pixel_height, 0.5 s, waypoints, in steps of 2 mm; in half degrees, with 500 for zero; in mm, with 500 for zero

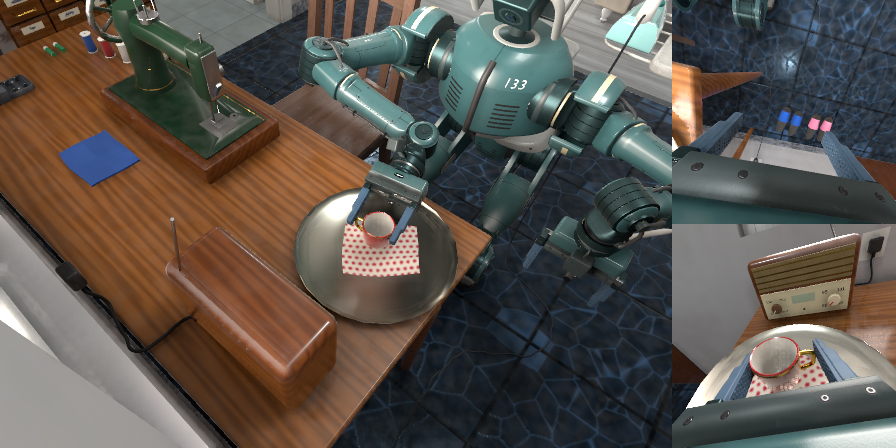R 78 635 476, -49 29 -82, -86 0 51, 78. L 412 662 383, 0 100 0, 76 0 -65, 110. Camera 1467, 1 80 61, 100 -1 0

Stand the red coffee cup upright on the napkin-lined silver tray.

R374236402500499500494 L560279402
